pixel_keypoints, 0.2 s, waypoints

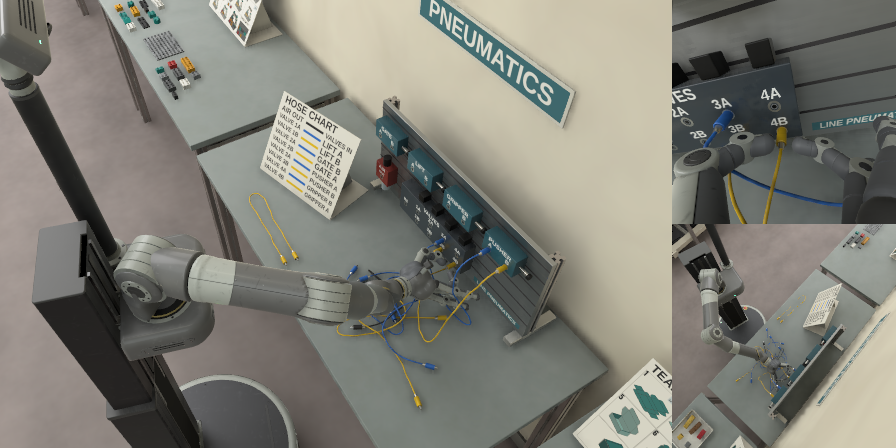R 333 128 1747, 80 -26 54, 49 80 -35, 20, tips 0 -23 158, 30 116 163, 0 20 159, -30 118 163. Base. Camera 1515, -2 -64 -76

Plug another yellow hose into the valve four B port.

R576584488600553491612578487t500489500i500507495m500508501r500507495
